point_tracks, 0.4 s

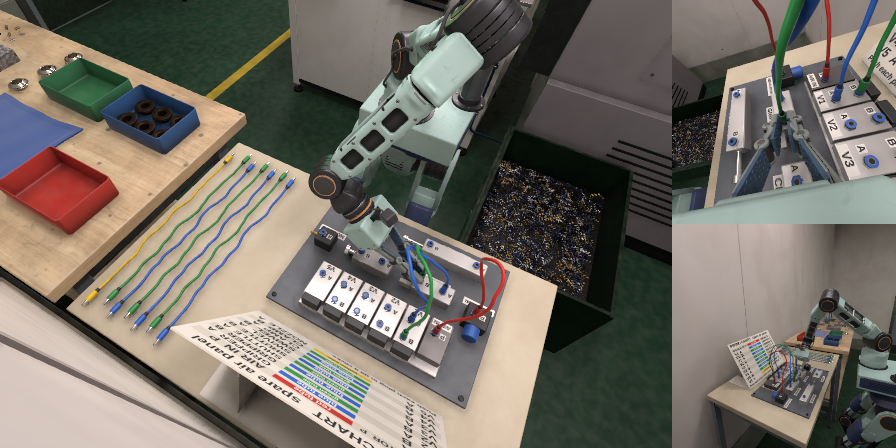R 171 102 816, 66 69 31, -49 70 -52, 11. Base. Camera 1651, 4 -57 -82
0: (379.9, 232.5, 0.778)
1: (417.2, 264.9, 0.824)
2: (411.8, 276.0, 0.808)
base: (0.000, 0.000, 0.000)

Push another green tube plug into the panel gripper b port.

0: (379.5, 232.0, 0.778)
1: (417.9, 262.5, 0.826)
2: (410.4, 277.5, 0.805)
